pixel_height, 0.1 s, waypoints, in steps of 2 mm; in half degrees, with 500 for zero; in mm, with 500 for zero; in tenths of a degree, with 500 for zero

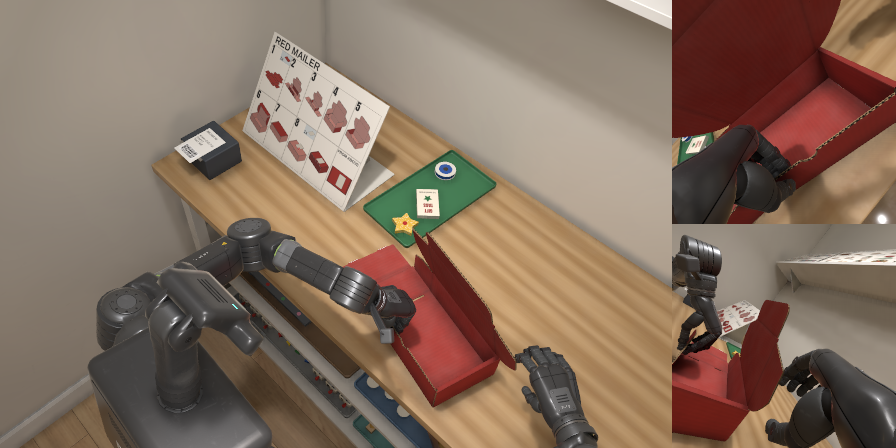R 340 1081 508, -11 77 63, -14 -64 75, 44, tips 15 18 124, 21 76 125, 4 76 125, -13 77 121, -28 79 109. L 112 1190 662, -6 100 -4, -89 -7 -45, 0, tips 14 -38 124, 20 -51 126, 3 -50 125, -13 -50 122, -29 -49 109. Base. Camera 2045, -1 78 63, 100 1 0

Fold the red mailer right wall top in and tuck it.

R527385479500501499499t500501500i500499500r500501500l500500500 L392330427500500500501t503476490i499510497m501507497r501503498l500501500 B500500500
